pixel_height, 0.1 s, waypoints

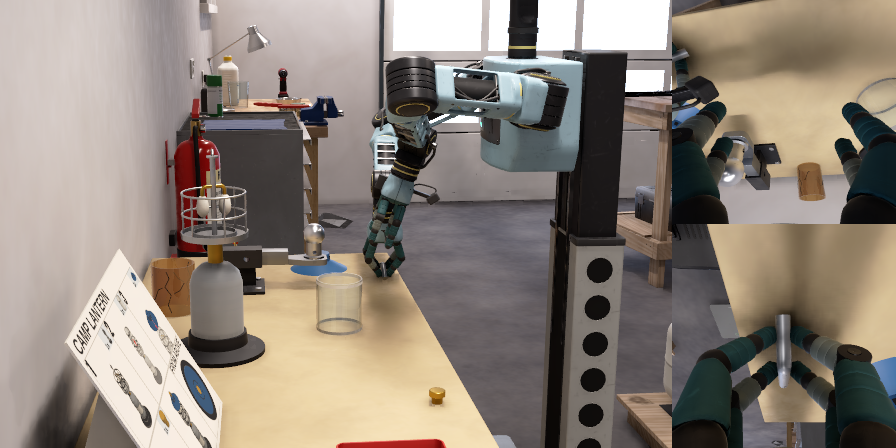R 112 589 2143, -2 97 25, -100 1 -8, 7, tips 18 -12 131, 19 11 131, -19 11 131, -19 -12 131. L 98 462 1961, -34 94 2, -6 0 -100, 99, tips 19 58 131, 19 -57 131, -19 -57 132, -19 57 131. Base. Camera 614, 0 22 98, 100 0 0

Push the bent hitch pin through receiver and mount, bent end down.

R382262034498499500493t500509497i500487494m500487494r500512495 L380232152500499500499t500499500i500501500m500500500r500500500 B501500500
